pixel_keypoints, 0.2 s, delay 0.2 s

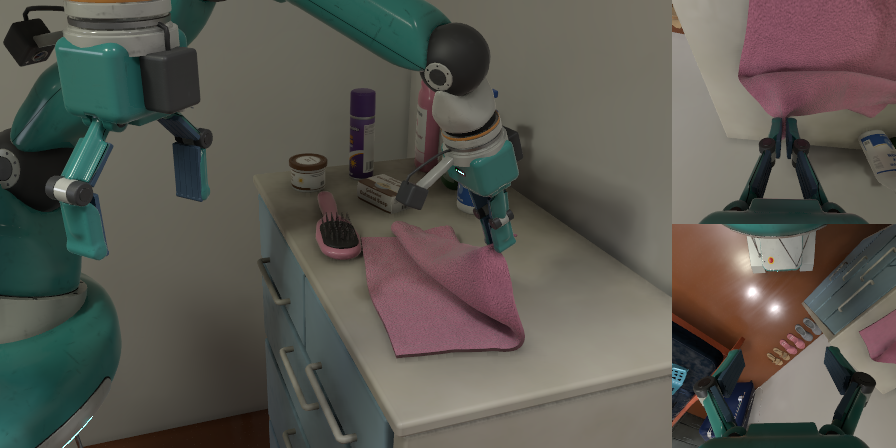R -137 0 485, -1 90 43, 46 -38 81, 96. L 195 14 808, 33 77 55, -43 -39 81, 4. Camera 1304, 1 -90 -43

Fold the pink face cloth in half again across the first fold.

R290247500250549500360457500 L609422458620536471634544479
